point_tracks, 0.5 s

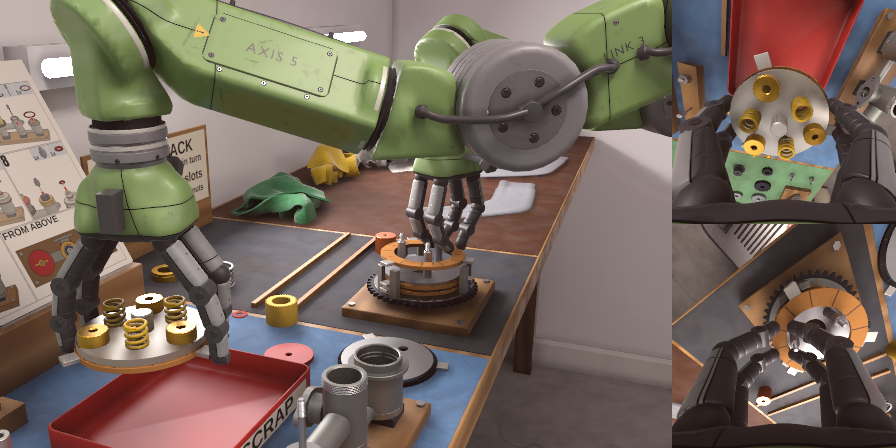R 152 20 966, 1 96 29, -81 18 -56, 7, tips 19 -11 146, 18 11 147, -18 13 147, -18 -14 147. L -159 92 591, 1 95 30, 99 4 -17, 102, tips 19 55 149, 18 -63 148, -18 -64 147, -18 68 148. Base. Camera 391, -1 -96 -29
0: (447.3, 152.3, 0.930)
1: (451.2, 235.4, 0.973)
2: (437.3, 239.1, 0.958)
3: (0.019, -0.011, 0.146)
4: (0.018, 0.011, 0.147)
5: (-0.018, 0.013, 0.147)
6: (-0.018, -0.014, 0.147)
10: (133.9, 195.1, 0.556)
11: (216.8, 335.7, 0.581)
12: (81.8, 326.8, 0.602)
13: (0.019, 0.055, 0.149)
14: (0.018, -0.063, 0.148)
15: (-0.018, -0.064, 0.147)
16: (-0.018, 0.068, 0.148)
base: (0.000, 0.000, 0.000)

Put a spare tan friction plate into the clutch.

0: (447.0, 165.5, 0.935)
1: (449.1, 248.1, 0.976)
2: (438.8, 251.0, 0.965)
3: (0.019, 0.001, 0.140)
4: (0.018, -0.011, 0.136)
5: (-0.018, -0.009, 0.136)
6: (-0.018, 0.007, 0.137)
10: (134.2, 193.5, 0.556)
11: (208.3, 333.7, 0.582)
12: (89.8, 325.8, 0.600)
13: (0.018, 0.038, 0.149)
14: (0.021, -0.032, 0.150)
15: (-0.015, -0.034, 0.149)
16: (-0.015, 0.030, 0.152)
